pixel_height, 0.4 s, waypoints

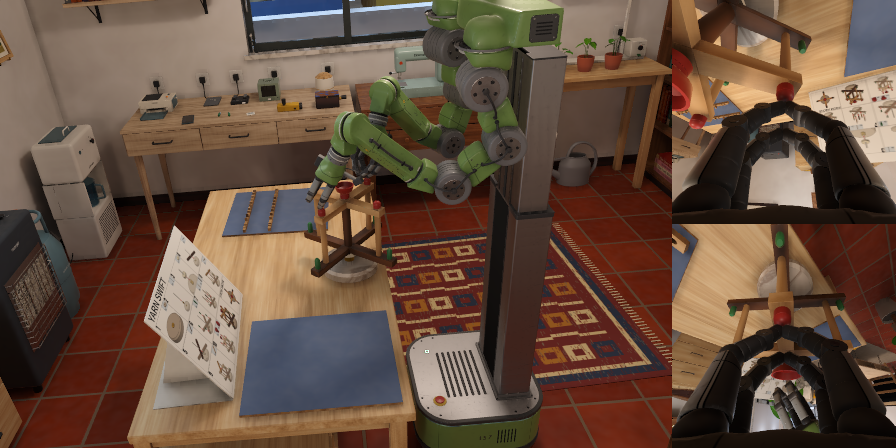R 31 745 1607, -31 88 -37, 77 0 -64, 0, tips 18 -7 147, 18 4 145, -18 6 147, -18 -6 147. L -111 743 1440, -46 88 14, -30 0 -95, 0, tips 18 6 147, 18 -4 146, -18 -6 146, -18 4 146. Base. Camera 1032, -4 50 87, 100 7 0

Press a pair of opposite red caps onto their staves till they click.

R361166308500499499500t500507497i500493498m500491496r500509496 L315194307500499499500t500484492i500521489m500520489r500479488 B500500500
